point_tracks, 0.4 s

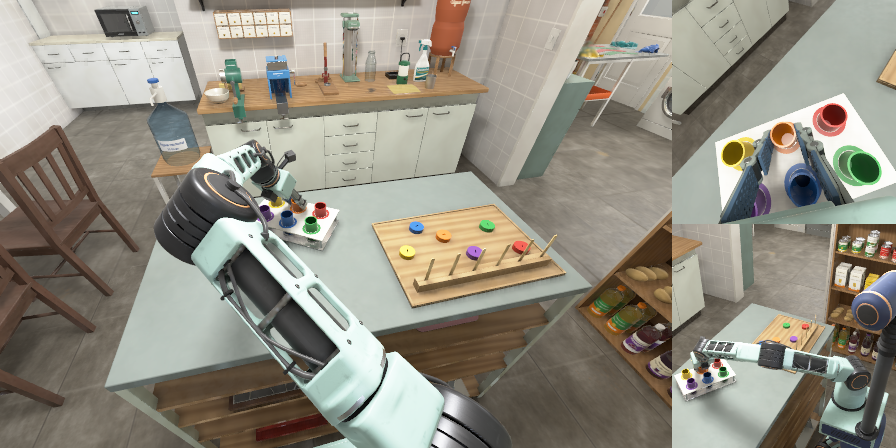R -128 -71 921, 26 29 92, 89 30 -34, 37. Base. Camera 644, 0 -74 -67
0: (278.6, 185.6, 0.811)
1: (287.6, 198.5, 0.931)
2: (302.6, 203.3, 0.912)
base: (0.000, 0.000, 0.000)

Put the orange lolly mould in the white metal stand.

0: (278.8, 186.2, 0.812)
1: (285.3, 198.2, 0.936)
2: (305.3, 204.6, 0.910)
